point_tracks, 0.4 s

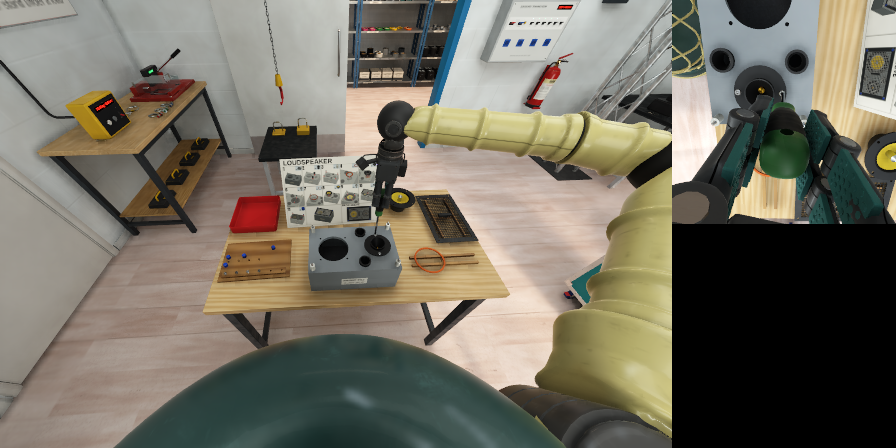R 139 -80 685, 0 67 74, 21 -73 65, 31. Base. Head -5 48. Camera 777, 0 -67 -74
0: (387.1, 162.7, 0.596)
1: (379.7, 202.3, 0.669)
2: (381.0, 191.6, 0.702)
base: (0.000, 0.000, 0.000)
head: (-0.087, 0.838)

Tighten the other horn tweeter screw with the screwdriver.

0: (387.3, 163.4, 0.594)
1: (382.9, 199.3, 0.678)
2: (378.3, 195.8, 0.689)
head: (-0.086, 0.838)
